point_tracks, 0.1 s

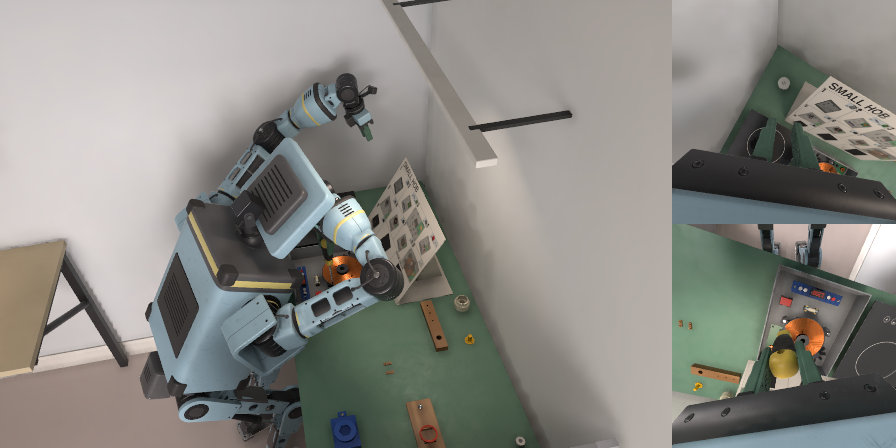R -29 71 1705, 8 72 68, -62 -50 60, 31. L 106 -305 1920, 34 60 73, 44 58 -68, 22. Base. Camera 1454, -8 -72 -68
0: (321.7, 217.6, 1.623)
1: (330.8, 250.8, 1.690)
2: (320.5, 242.0, 1.721)
10: (354.9, 107.9, 1.833)
11: (368.9, 136.9, 1.906)
12: (363.0, 131.1, 1.934)
base: (0.000, 0.000, 0.000)

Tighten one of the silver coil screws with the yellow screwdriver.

0: (321.8, 217.8, 1.622)
1: (330.8, 249.6, 1.694)
2: (320.7, 243.7, 1.715)
10: (354.9, 107.8, 1.832)
11: (368.9, 136.8, 1.905)
12: (363.0, 131.0, 1.934)
